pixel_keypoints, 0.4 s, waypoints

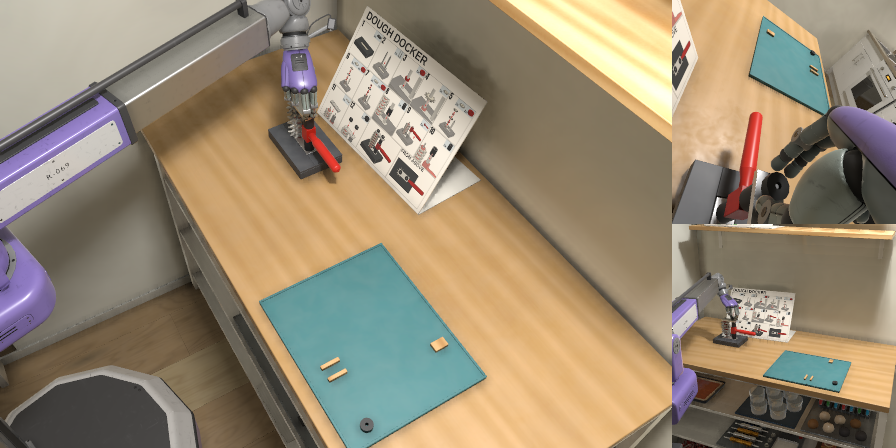R -64 -266 1516, -1 63 78, 17 77 -62, 27, tips 19 27 121, 23 68 122, 7 71 123, -8 29 68, -17 30 60. Base. Camera 1172, 0 -63 -78

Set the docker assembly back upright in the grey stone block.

R469261500470314501472337498t497497500i500503501m500501500r499502508l500501507 B500500500
